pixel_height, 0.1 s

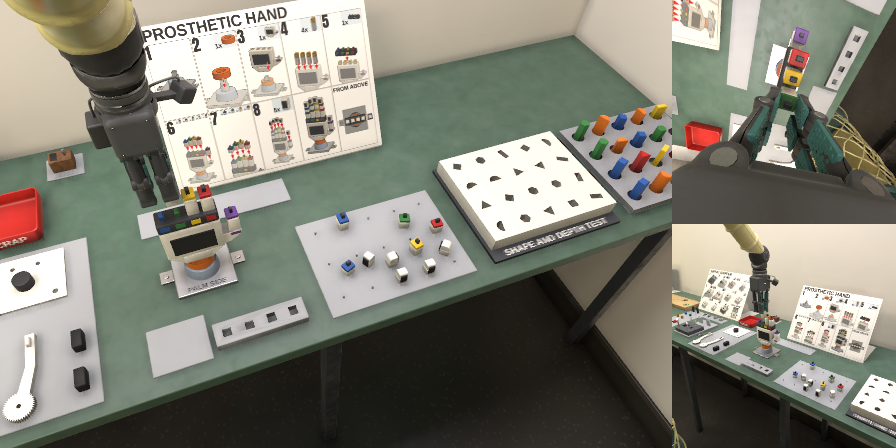R -238 535 489, 1 100 -1, 36 -1 -93, 20. Base. Camera 751, 2 78 62, 100 -2 0

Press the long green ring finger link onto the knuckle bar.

R156189206500500500490 B500500500
